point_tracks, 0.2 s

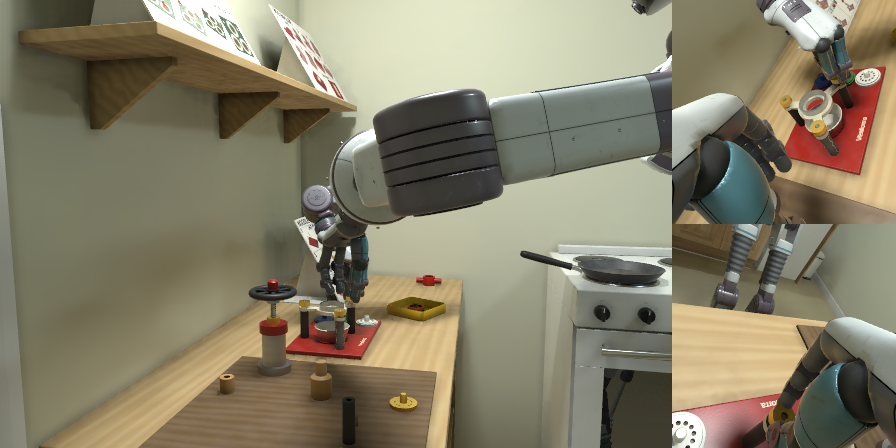R 38 178 1402, 1 99 12, 59 9 -80, 4, tips 23 41 153, 24 76 154, 9 55 78. L 19 133 1138, 1 99 12, 52 10 -85, 49, tips 21 -23 153, 30 -93 155, 6 -93 154. Base. Camera 457, -1 -99 -12
0: (350.0, 246.4, 1.388)
1: (347.2, 292.4, 1.411)
2: (353.1, 294.2, 1.392)
3: (0.023, 0.041, 0.153)
4: (0.024, 0.076, 0.154)
5: (0.009, 0.055, 0.078)
10: (343.8, 230.0, 1.123)
11: (353.5, 291.3, 1.108)
12: (335.6, 284.7, 1.167)
13: (0.021, -0.023, 0.153)
14: (0.030, -0.093, 0.155)
15: (0.006, -0.093, 0.154)
base: (0.000, 0.000, 0.000)

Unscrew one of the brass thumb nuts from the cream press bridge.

0: (350.2, 247.1, 1.386)
1: (347.9, 293.2, 1.409)
2: (352.8, 294.7, 1.393)
3: (0.023, 0.044, 0.152)
4: (0.025, 0.073, 0.153)
10: (344.1, 230.2, 1.123)
11: (353.8, 291.5, 1.108)
12: (335.8, 284.9, 1.167)
13: (0.022, -0.023, 0.153)
14: (0.030, -0.092, 0.154)
15: (0.006, -0.092, 0.154)
